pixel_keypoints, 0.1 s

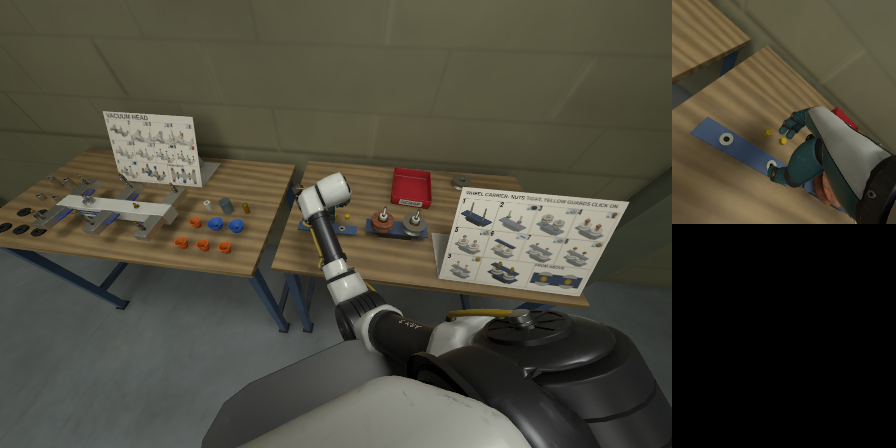R -7 -43 797, 0 64 77, 11 -77 63, 54, tips 15 12 124, 24 81 125, 6 81 125, -10 40 66, -22 39 60. Base. Head -22 50. Camera 692, 0 -64 -77

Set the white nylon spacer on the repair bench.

R506431475504487473506460482t500500500i499501500m500500500r500500500l500500501 B500500500
